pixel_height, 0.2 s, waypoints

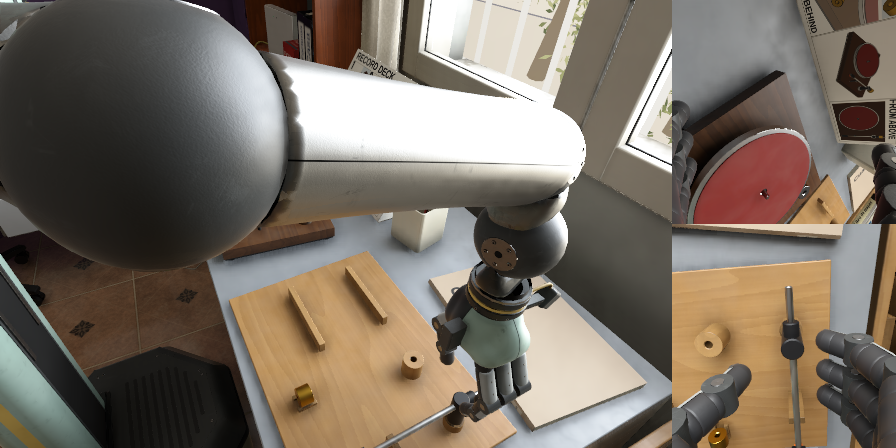R 161 471 280, -1 100 1, 45 1 -89, 47, tips 0 -33 145, 23 31 147, 0 31 147, -23 32 147. L -208 430 969, 61 79 -10, 78 -62 -12, 126, tips 0 75 145, 23 -74 147, 0 -74 147, -23 -74 147. Base. Camera 592, 0 63 78, 100 0 0

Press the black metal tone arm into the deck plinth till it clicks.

R467379118499500499499t500501500i500500500m500499500r500500500 L253115163500499500500t500500500i500500500m500501500r500501500 B500500500
